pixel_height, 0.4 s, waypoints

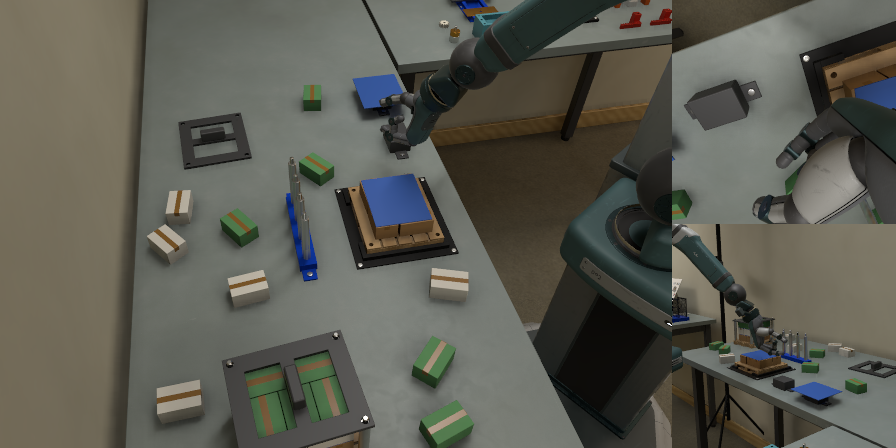R 90 650 895, -65 32 69, 5 92 -38, 20, tips 15 23 125, 15 71 125, 7 43 74. Base. Camera 769, 0 72 69, 100 1 0

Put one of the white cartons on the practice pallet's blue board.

R334113150463540521514t500490500i500510500m500500499
